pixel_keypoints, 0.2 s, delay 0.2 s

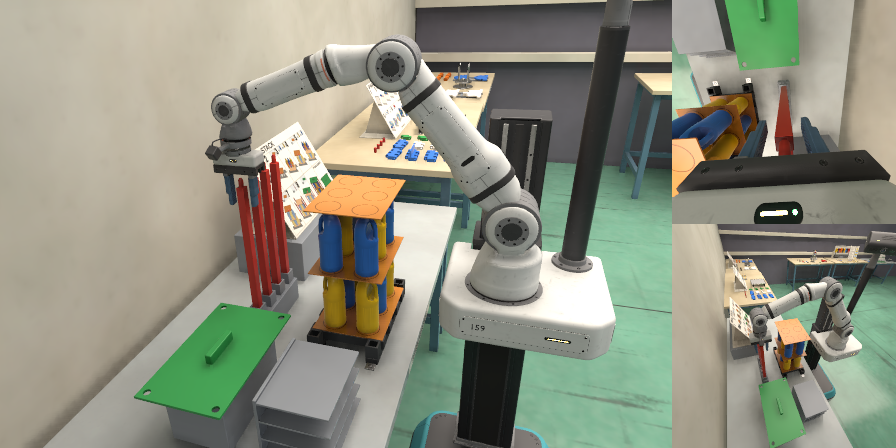R -221 -57 1203, 4 90 43, -95 -10 31, 48. Base. Camera 868, -5 -90 -43

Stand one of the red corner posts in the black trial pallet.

R401391500419464501396461499 B500500500
